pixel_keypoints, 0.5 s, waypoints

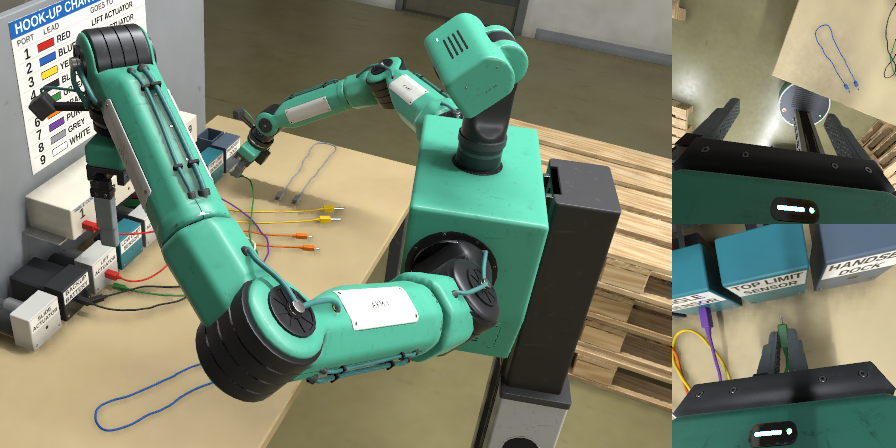R -275 -147 2176, -51 61 60, 37 -47 80, 11. L -268 -17 1001, -8 83 56, 16 -54 83, 110. Base. Camera 1968, 8 -83 -56

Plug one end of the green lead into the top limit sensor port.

R417381503396426505399422501 L287355499312441499274520499 B500500500
